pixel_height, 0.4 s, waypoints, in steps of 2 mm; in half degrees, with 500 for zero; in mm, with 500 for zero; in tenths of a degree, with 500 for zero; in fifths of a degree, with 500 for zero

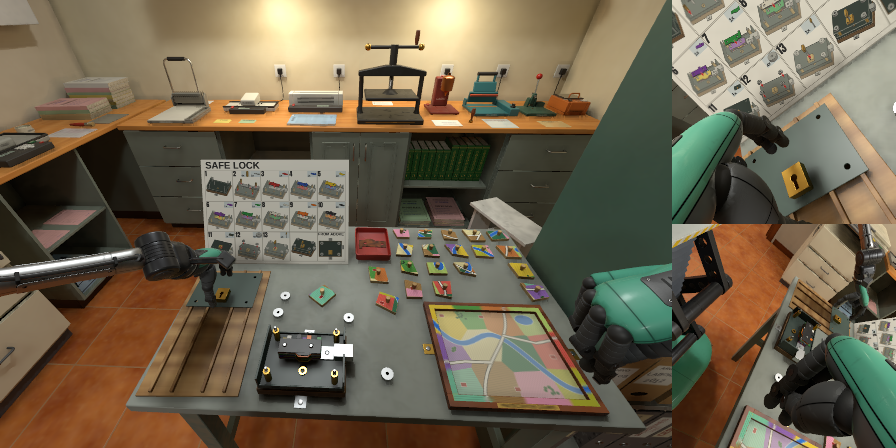R 289 313 155, 0 100 0, -100 0 9, 0, tips 15 59 118, 24 48 125, 5 40 120, -10 42 60, -21 41 54. L -275 510 440, 0 100 0, -2 0 -100, 77, tips 16 -2 125, 23 -93 126, 6 -95 125, -9 -40 66, -21 -39 60. Base. Head 6 34. Camera 1395, 0 60 80, 100 1 0

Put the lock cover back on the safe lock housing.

R599366541t501496502i498496498m501505503r500500500l500500500 L219285429500500500477t500491500i500512500m500515500r500500500l500500500 B500500500
